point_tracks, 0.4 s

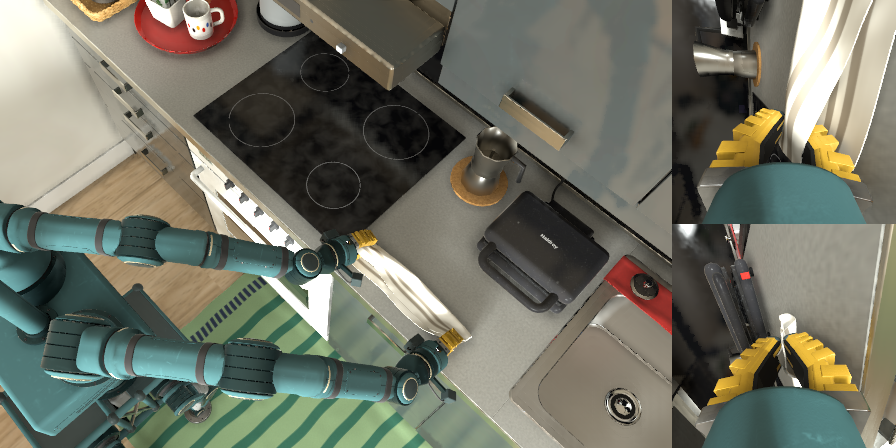R 258 260 1326, 69 -34 64, -33 63 70, 1. L 76 42 1424, 77 -27 59, -35 59 73, 0. Camera 2226, 3 -45 -89
0: (418.2, 366.2, 1.249)
1: (452.8, 337.3, 1.319)
2: (448.5, 341.9, 1.333)
10: (328.0, 255.7, 1.353)
11: (365.0, 243.1, 1.431)
12: (368.3, 238.2, 1.416)

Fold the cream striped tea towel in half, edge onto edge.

0: (418.2, 366.4, 1.249)
1: (452.7, 337.4, 1.318)
2: (448.4, 342.1, 1.333)
10: (327.4, 258.5, 1.355)
11: (363.8, 244.8, 1.433)
12: (366.9, 240.0, 1.419)
